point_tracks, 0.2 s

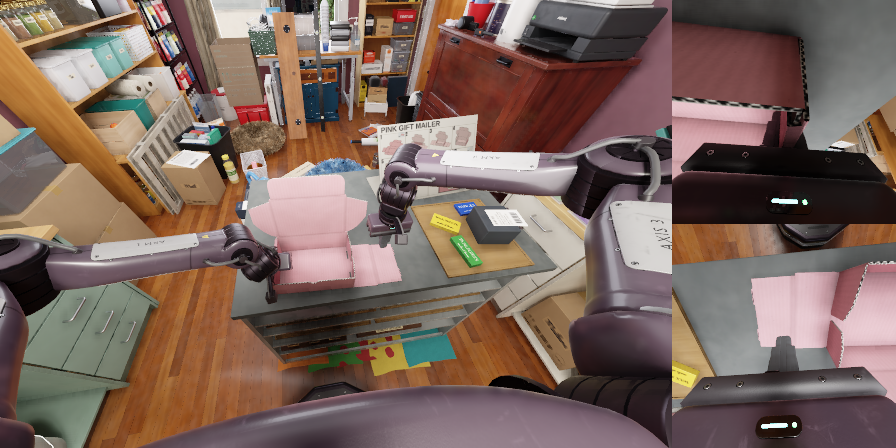R 143 58 679, -1 62 78, -99 12 -10, 0. L -185 123 715, -6 16 99, -99 8 -7, 10. Base. Head -9 49. Camera 646, 0 -66 -75
0: (389.8, 216.6, 0.585)
1: (385.2, 241.7, 0.680)
2: (378.8, 242.6, 0.678)
10: (268.2, 262.0, 0.597)
11: (272.2, 262.1, 0.714)
12: (281.8, 261.2, 0.716)
base: (0.000, 0.000, 0.000)
head: (-0.149, 0.851)

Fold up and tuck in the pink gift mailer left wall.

0: (405.8, 218.5, 0.602)
1: (399.2, 243.4, 0.696)
2: (393.0, 244.1, 0.694)
10: (269.2, 263.7, 0.600)
11: (273.7, 263.1, 0.718)
12: (281.5, 262.3, 0.720)
